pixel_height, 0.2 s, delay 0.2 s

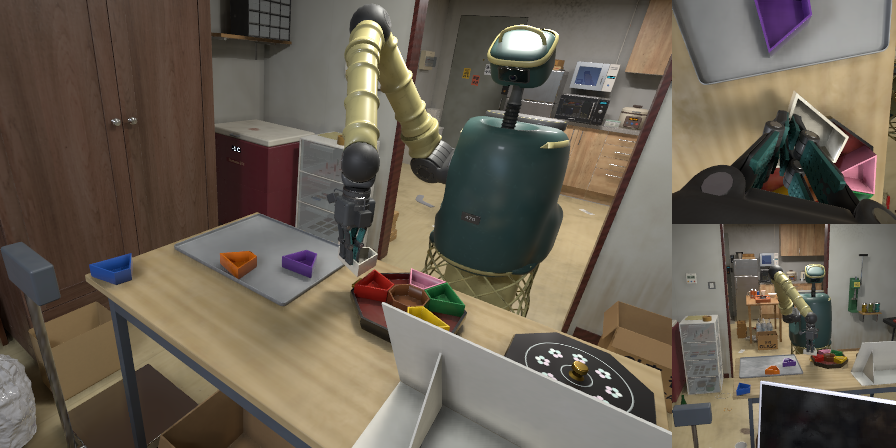R 73 446 834, 0 100 1, 88 0 48, 2. Camera 565, 4 40 91, 100 -9 0

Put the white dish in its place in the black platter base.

R361270117499534500498
